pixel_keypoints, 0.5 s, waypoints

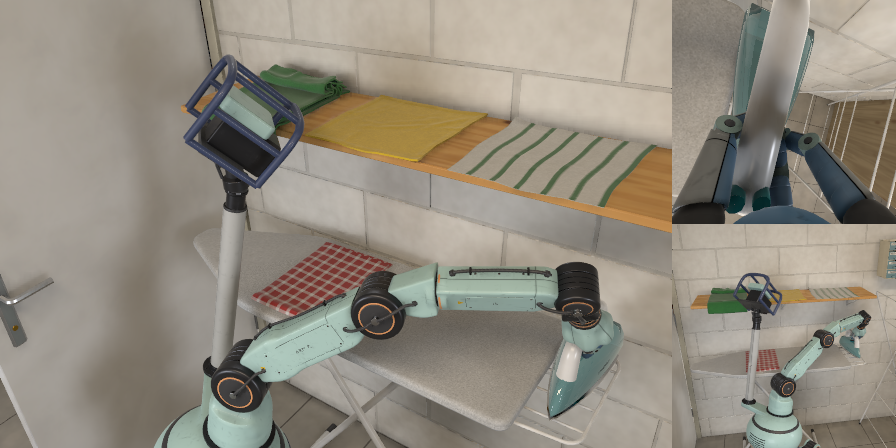R 515 249 1242, 42 54 73, 65 38 -66, 23, tips 0 -11 138, -21 -4 132, 17 -20 130. Camera 1866, -7 -86 -50

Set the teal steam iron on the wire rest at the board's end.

R746665511743693512766712508t501509495i489485482m507500494
